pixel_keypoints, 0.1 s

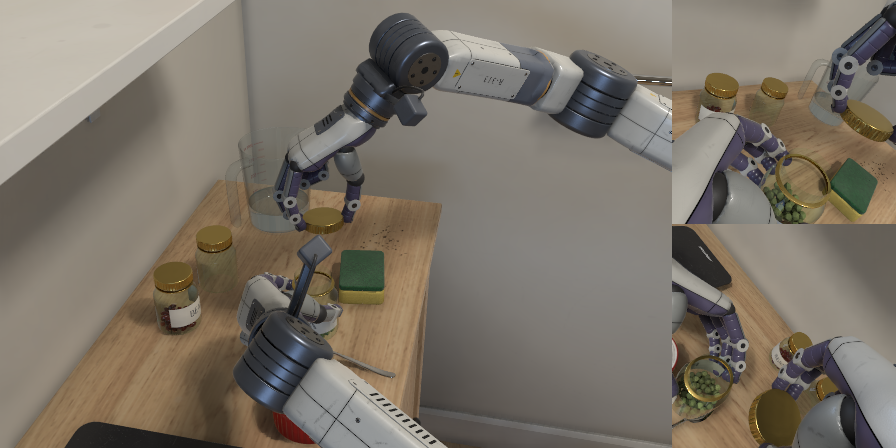R -18 -10 910, 1 85 52, -99 8 -11, 43, tips 14 16 124, 24 74 125, 7 75 126, -10 43 56, -22 42 51. L -32 91 888, 50 6 87, 81 31 -49, 52, tips 15 -12 124, 21 -80 125, 4 -80 125, -12 -75 121, -28 -75 109. Camera 656, 0 -85 -53

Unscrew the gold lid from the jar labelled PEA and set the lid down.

R462362537483490532445491539t503521496i498491498m500490497r500500500l500500500 L391627480462626500420605483t501479497i500512499m501508498r500502500l500500500
